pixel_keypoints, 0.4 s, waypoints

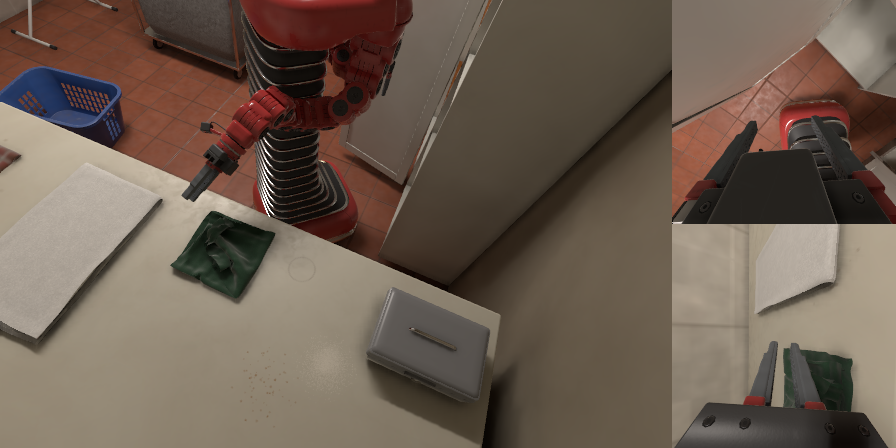R -358 -71 872, -65 76 3, 15 10 98, 18. L 207 -650 1679, -12 52 84, 38 81 -45, 80. Camera 1750, 12 -52 -84

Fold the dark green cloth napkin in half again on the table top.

R391395470358454476360450475 L548261500
